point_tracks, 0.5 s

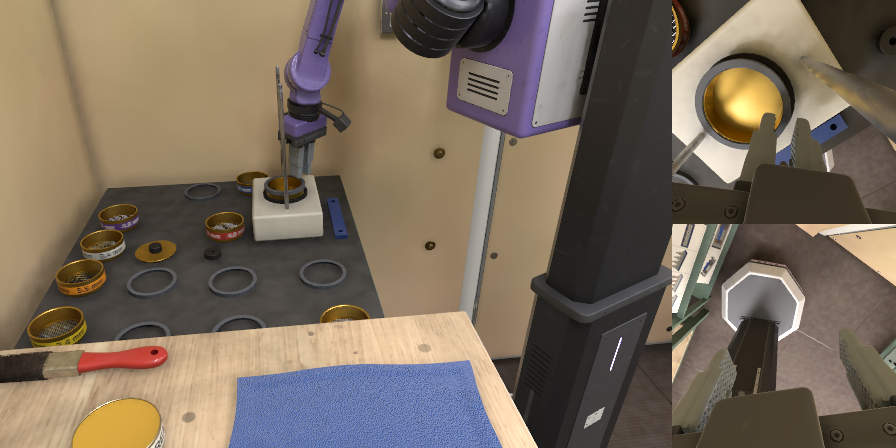R 313 -360 1068, 1 87 49, 66 -37 65, 94. L -76 -117 1122, -10 82 56, 63 -38 67, 17. Base. Camera 1339, -1 -87 -49
0: (498.9, -20.7, 1.010)
1: (476.6, 49.0, 1.031)
2: (503.0, 40.5, 1.106)
10: (302.9, 115.0, 1.055)
11: (305.1, 165.3, 1.134)
12: (293.2, 170.8, 1.109)
base: (0.000, 0.000, 0.000)

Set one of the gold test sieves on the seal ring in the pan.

0: (499.0, -20.8, 1.009)
1: (476.6, 48.8, 1.031)
2: (503.0, 40.3, 1.105)
10: (322.1, 127.7, 0.991)
11: (315.6, 180.7, 1.068)
12: (312.5, 188.6, 1.036)
base: (0.000, 0.000, -0.001)
